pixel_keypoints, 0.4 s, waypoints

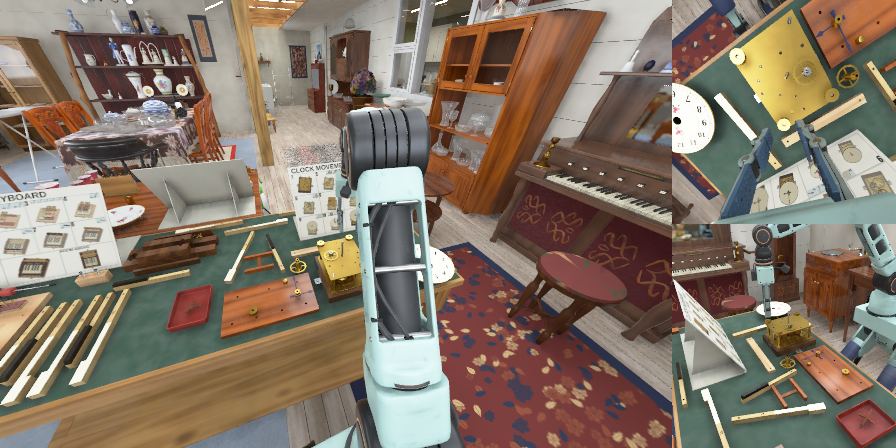R 46 5 762, 0 81 58, -100 1 -1, 42. Base. Camera 603, 0 -81 -58

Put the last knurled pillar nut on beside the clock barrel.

R502442433511492438491493439 B500500500
